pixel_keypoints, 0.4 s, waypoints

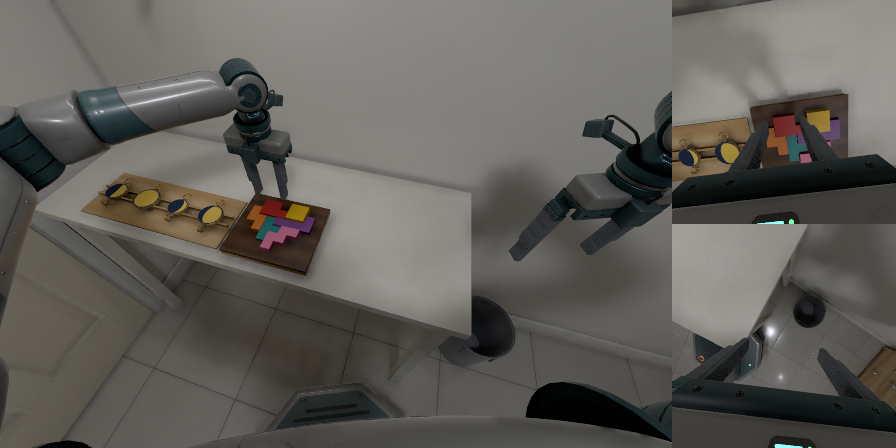R 396 46 496, 0 62 79, 100 -8 6, 128. L -162 -82 682, 0 61 79, 96 22 -17, 57. Camera 568, 0 -61 -79

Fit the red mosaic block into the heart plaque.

R767470500677541500754531500 L419368386457445395407429411
